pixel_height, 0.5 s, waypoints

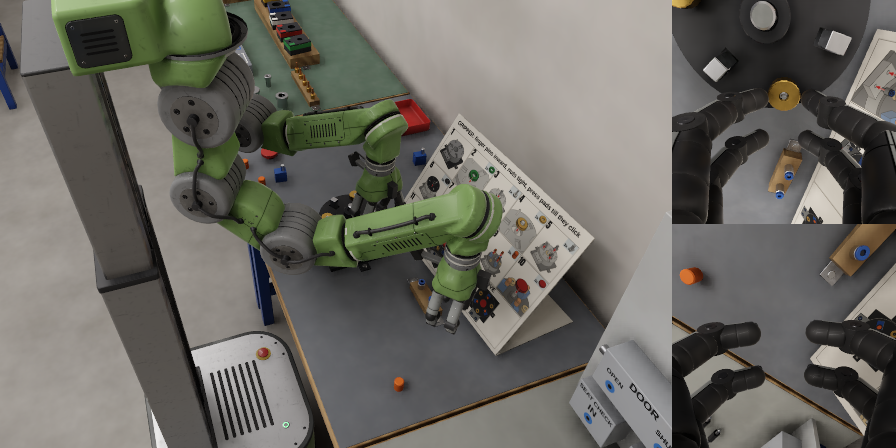R 202 890 676, 0 100 0, 50 0 87, 29, tips 18 -23 130, 18 23 131, -18 23 131, -18 -23 130. L 81 901 929, 0 100 0, 80 0 60, 24, tips 18 20 147, 18 -20 147, -18 -20 147, -18 20 147. Base. Camera 1012, 0 70 72, 100 1 0

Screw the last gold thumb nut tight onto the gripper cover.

R449312123500500500499t500500500i500500500m500500499r500500500 L376222108500493500499t500497500i500502500m500502500r500498500 B500500500
